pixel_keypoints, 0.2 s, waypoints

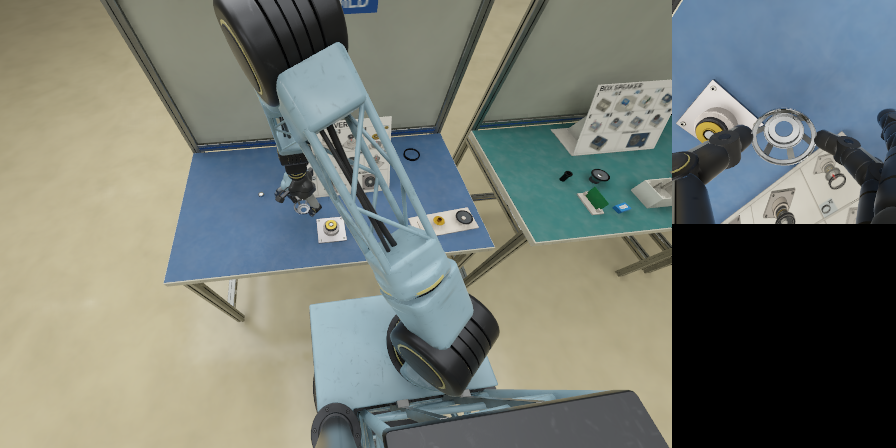R -124 -69 999, 0 52 86, -76 -55 33, 67, tips 0 -46 172, 30 106 170, 0 44 174, -30 106 170. Base. Camera 917, 0 -52 -85

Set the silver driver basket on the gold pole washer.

R477449485487486488472471484t500504499i500500500m500494499r500500500 B500500500
